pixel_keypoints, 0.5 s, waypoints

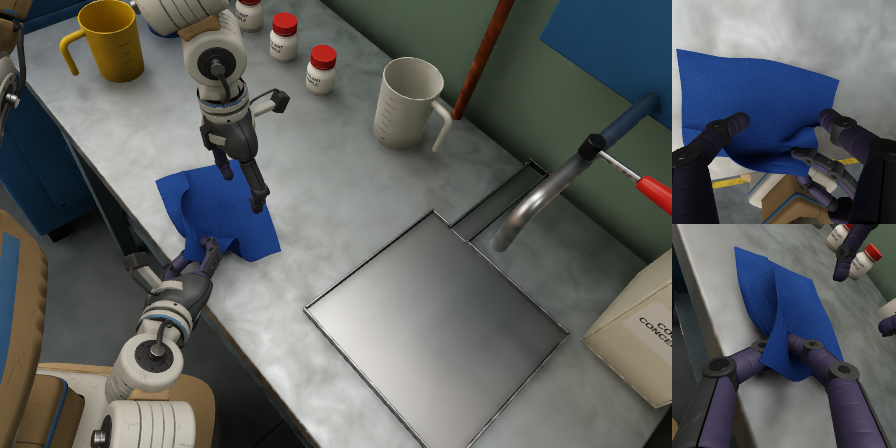R -197 33 744, 3 -54 84, 90 -35 -26, 0, tips 0 -5 145, 0 6 147. L -137 -52 744, -2 60 80, 62 63 -46, 60, tips 0 39 146, 0 -38 146. Camera 1490, 12 -53 -84

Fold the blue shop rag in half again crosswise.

R340614500358535500370528500t500531479i500454462 L397404529422507539403442537t500500500i500499500
